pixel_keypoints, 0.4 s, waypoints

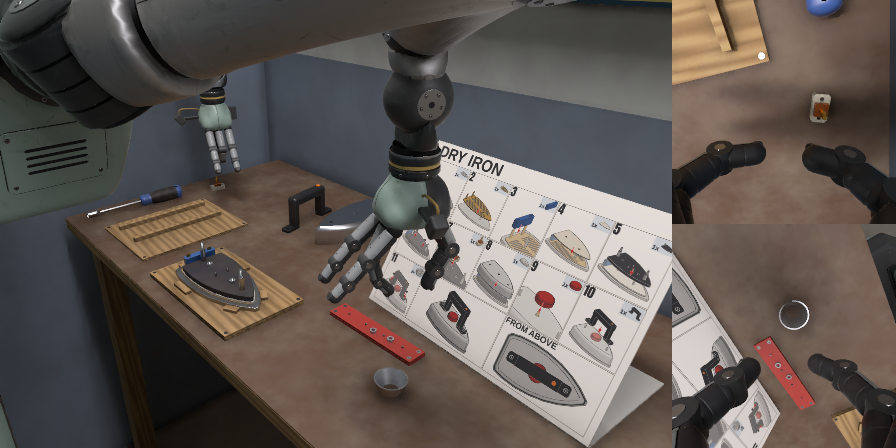R 91 73 715, 1 90 43, -97 12 -23, 36, tips 0 -28 145, 23 102 130, 0 26 146, -23 102 129. L -293 -159 1410, 1 91 42, -40 -38 83, 24, tips 0 22 129, 23 -101 131, 0 -20 130, -23 -98 133. Base. Camera 550, -1 -90 -43

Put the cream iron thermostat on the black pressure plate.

R574453498592578499547588498t500499500i500501500m500500500r500501499 L376335513378401515383410511t500500500i500497497m500500499r500495495 B500500500
